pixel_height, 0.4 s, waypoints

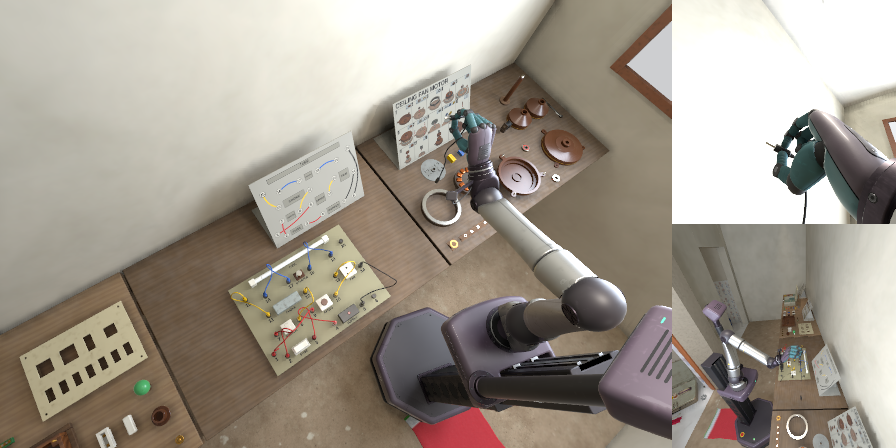R 368 701 621, -42 5 90, 1 -100 6, 1, tips 19 34 106, 19 55 108, 7 45 63, -10 43 56, -22 42 51. Base. Camera 1323, 8 91 40, 100 -9 0

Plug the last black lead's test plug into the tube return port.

R454114622500501500499t500506497i501494497m500500500r500500501l501500501 B500499500
